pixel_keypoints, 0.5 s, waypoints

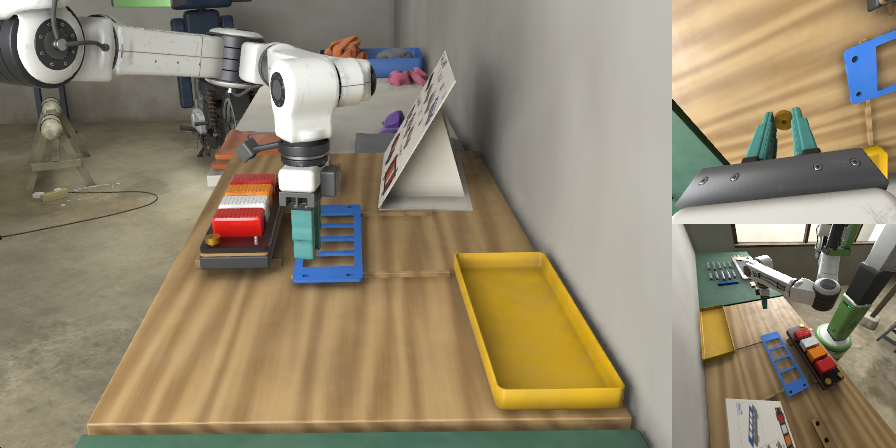R -40 30 1100, 2 94 34, 21 -34 92, 24. Base. Camera 533, -3 -94 -35

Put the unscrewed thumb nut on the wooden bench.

R490520476487643491500638463 B500500500
